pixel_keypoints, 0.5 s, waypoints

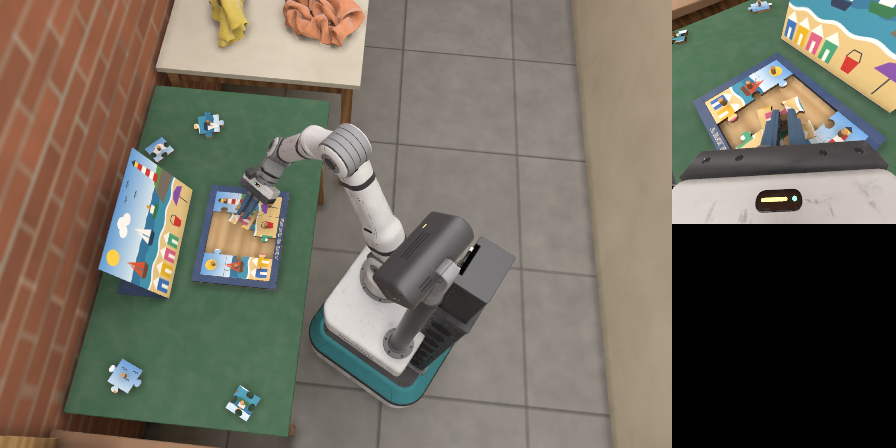R -277 -33 1607, -55 78 31, -75 -62 24, 10. Base. Camera 1560, 1 -39 -92

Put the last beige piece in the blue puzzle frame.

R437467502427524499421521496 B500500500
